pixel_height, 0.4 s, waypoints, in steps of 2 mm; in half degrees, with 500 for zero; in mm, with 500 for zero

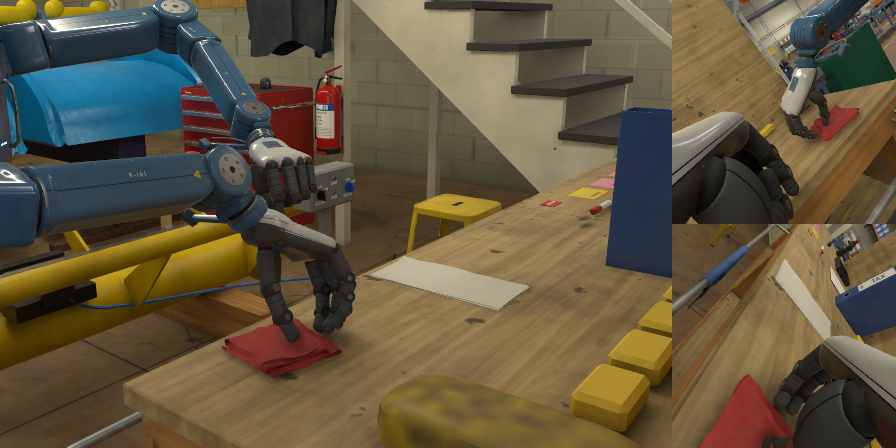R -49 461 1021, 19 94 -28, 77 3 63, 38, tips 21 37 177, 29 95 178, 6 97 178, -18 97 173, -39 99 155. L -110 382 1331, 18 91 -37, -42 41 81, 0, tips 30 -63 114, 30 -74 177, 9 -62 106, -14 -57 94, -31 -55 85. Camera 1345, 0 28 96, 100 1 0

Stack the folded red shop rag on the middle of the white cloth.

R305326440500500500495t500505500i500497501m500496500r500496500l500497500 L281223481t500500500i500500500m500500500r500500500l500500500
